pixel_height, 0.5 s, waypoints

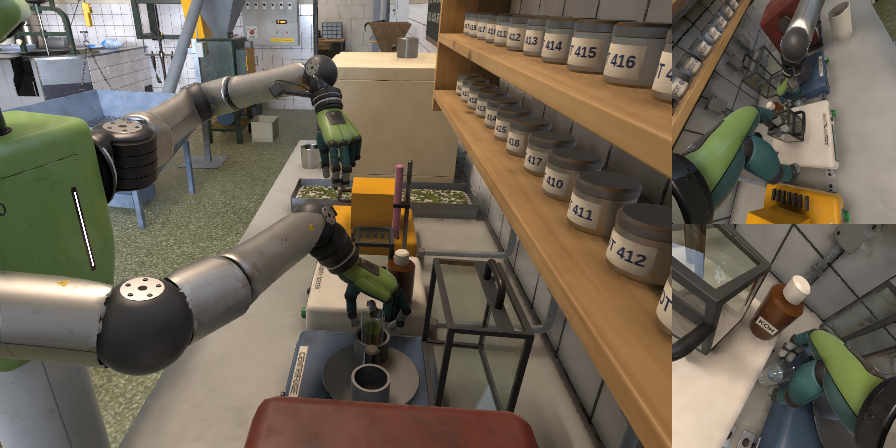R 69 508 676, 0 100 0, 100 0 -4, 49, tips 15 15 124, 24 79 125, 6 79 125, -10 40 66, -21 39 60. L -6 322 913, 0 100 -1, -38 1 92, 54, tips 15 -12 125, 23 -81 125, 7 -81 126, -10 -40 66, -21 -39 60. Camera 577, 0 43 90, 100 0 0

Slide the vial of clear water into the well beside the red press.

R373319069500500500466t500511501i500491500m500488500r500500500l500500499 L331176255500500500501t500500500i500500500m500500500r500500499l500500500
